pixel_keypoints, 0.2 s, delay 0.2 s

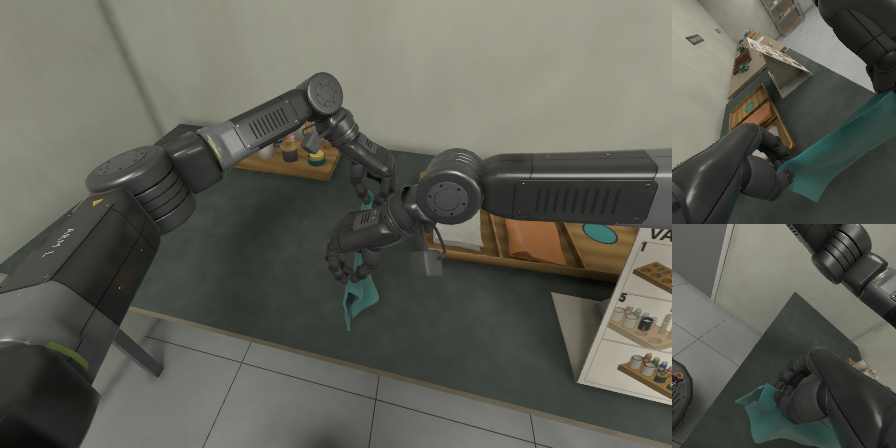R 25 84 494, -1 70 71, -97 -18 16, 0, tips 17 42 122, 22 57 125, 5 54 124, -10 43 56, -22 42 51. L 71 -51 628, 3 71 71, -97 -15 19, 1, tips 17 -41 122, 25 -59 126, 5 -56 125, -10 -43 56, -22 -42 51. Base. Head 14 43. Camera 591, -1 -70 -71

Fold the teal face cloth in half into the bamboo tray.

R519489481521571484509567484t502520491i498487495m500490495r500500500l501499500 L536376485530455486537456488t501479490i497516494m500511494r500501500l501501500 B500500500 E499500
